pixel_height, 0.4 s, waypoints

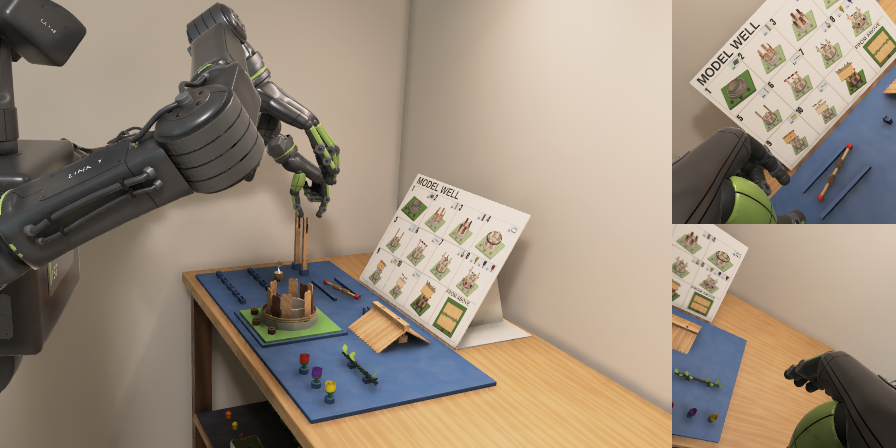R -60 209 1034, 0 100 0, 99 0 15, 96, tips 15 -12 123, 21 106 124, 4 106 125, -13 107 122, -28 104 102. L -42 406 1585, 0 100 0, -98 0 -19, 15, tips 15 -26 125, 15 -68 126, 7 -43 74, -10 -40 66, -21 -39 59. Base. Camera 601, 1 26 96, 100 -4 0

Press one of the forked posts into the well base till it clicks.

R288173392t500500500 L306204192499474500501t500499500i499500500m500500500r500501500l500500500 B500500500
